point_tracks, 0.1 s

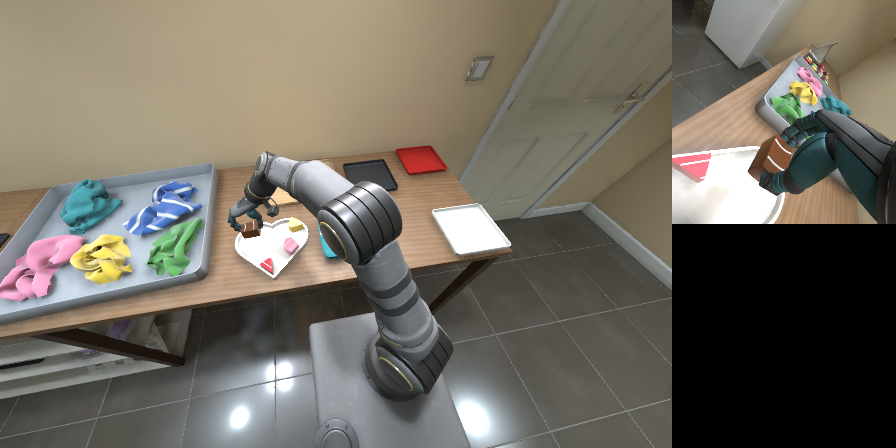R -250 8 649, -1 62 79, -99 10 -9, 43, tips 12 11 104, 18 67 105, 4 67 105. Base. Head -10 52. Camera 677, 0 -62 -79
0: (234.1, 196.6, 0.555)
1: (259.7, 224.8, 0.652)
2: (237.3, 227.0, 0.646)
3: (0.012, 0.011, 0.104)
4: (0.018, 0.067, 0.105)
5: (0.004, 0.067, 0.105)
base: (0.000, 0.000, 0.000)
head: (-0.175, 0.907)

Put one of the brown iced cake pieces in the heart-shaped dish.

0: (261.2, 187.5, 0.581)
1: (279.8, 215.9, 0.678)
2: (263.4, 217.9, 0.674)
3: (0.013, 0.016, 0.105)
4: (0.018, 0.063, 0.105)
5: (0.004, 0.065, 0.105)
